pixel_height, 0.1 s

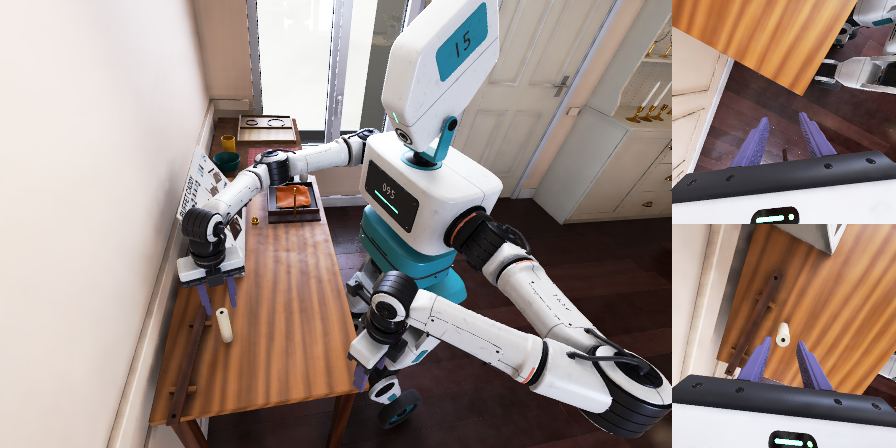R -224 683 480, 0 100 0, 90 0 44, 46. L 128 659 315, 0 100 0, 68 0 73, 55. Base. Camera 837, 6 64 77, 100 -9 0

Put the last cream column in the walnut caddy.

R220305149500500500500 L368372178 B500500500
